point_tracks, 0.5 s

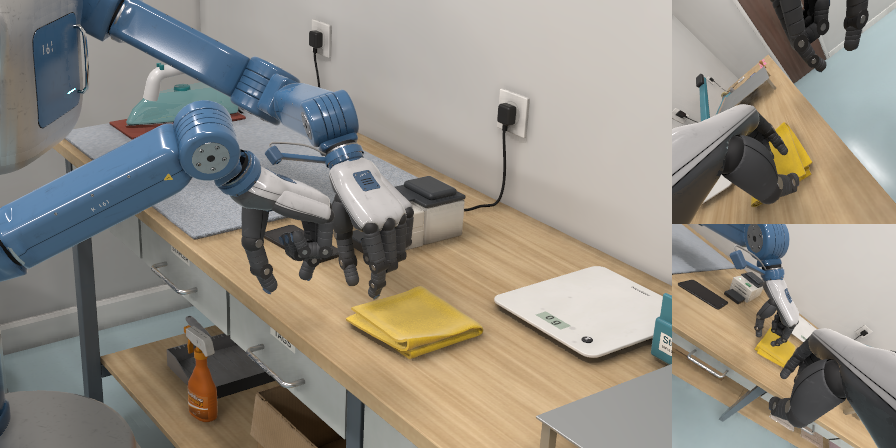R -70 73 1618, 3 90 43, 83 -26 49, 22, tips 21 36 177, 22 97 178, 9 62 106, -14 57 94, -31 56 85. L 45 93 1804, 2 94 34, -56 -27 78, 22, tips 21 -35 176, 22 -97 178, 9 -62 106, -14 -57 94, -30 -56 85. Camera 861, 2 -92 -39
0: (283.1, 198.0, 1.567)
1: (274.7, 276.9, 1.607)
2: (299.3, 268.9, 1.628)
3: (0.021, 0.036, 0.177)
4: (0.022, 0.097, 0.178)
5: (0.009, 0.062, 0.106)
6: (-0.014, 0.057, 0.094)
7: (-0.031, 0.056, 0.085)
10: (361.8, 210.8, 1.763)
11: (355.1, 276.1, 1.820)
12: (370.1, 284.3, 1.787)
13: (0.021, -0.035, 0.176)
14: (0.022, -0.097, 0.178)
15: (0.009, -0.062, 0.106)
16: (-0.014, -0.057, 0.094)
17: (-0.030, -0.056, 0.085)

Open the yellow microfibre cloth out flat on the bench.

0: (283.2, 198.0, 1.567)
1: (274.8, 276.9, 1.607)
2: (299.3, 268.8, 1.628)
3: (0.021, 0.036, 0.176)
7: (-0.030, 0.056, 0.085)
10: (361.7, 218.3, 1.768)
11: (355.0, 283.3, 1.825)
12: (370.1, 291.5, 1.792)
16: (-0.014, -0.056, 0.094)
17: (-0.030, -0.055, 0.085)
